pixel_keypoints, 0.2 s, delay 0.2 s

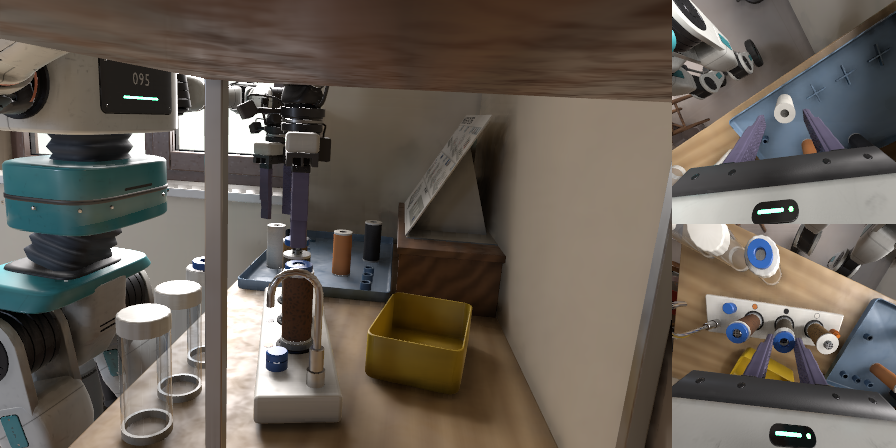R -61 20 805, -5 98 21, -10 -22 97, 39. L -143 -31 1210, -5 98 21, 52 -15 84, 70. Base. Camera 381, 5 -98 -21

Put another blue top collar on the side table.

R452389470450511473449498469 L442406500 B500500500
